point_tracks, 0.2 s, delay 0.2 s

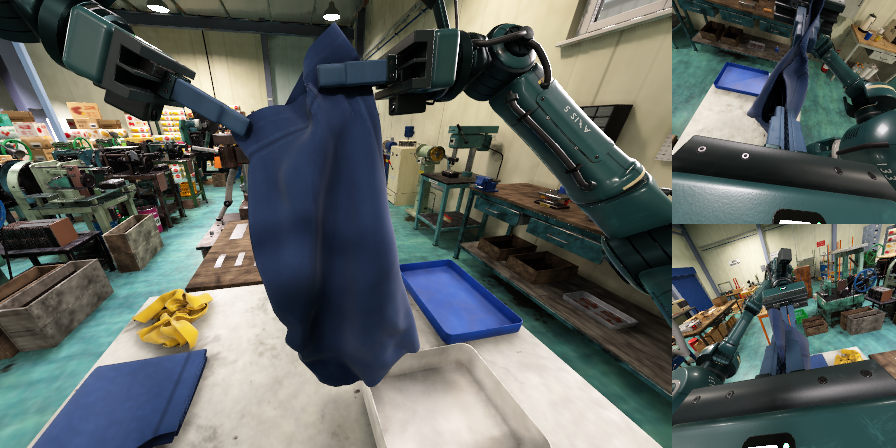R -9 -164 250, -98 15 -12, -17 -40 90, 6. L -113 -117 260, 85 41 35, 18 40 -90, 3. Base. Head -10 24. Camera 617, 0 -91 -41
0: (426.9, 69.3, 0.265)
1: (328.7, 74.4, 0.239)
2: (325.4, 78.9, 0.262)
10: (114.8, 53.1, 0.218)
11: (235.3, 122.3, 0.250)
12: (239.5, 122.4, 0.270)
base: (0.000, 0.000, 0.000)
head: (-0.173, 0.417)

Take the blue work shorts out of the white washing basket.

0: (410.8, 86.4, 0.270)
1: (312.9, 93.2, 0.244)
2: (311.1, 95.8, 0.266)
10: (100.1, -35.2, 0.194)
11: (232.4, 63.1, 0.229)
12: (236.7, 67.5, 0.247)
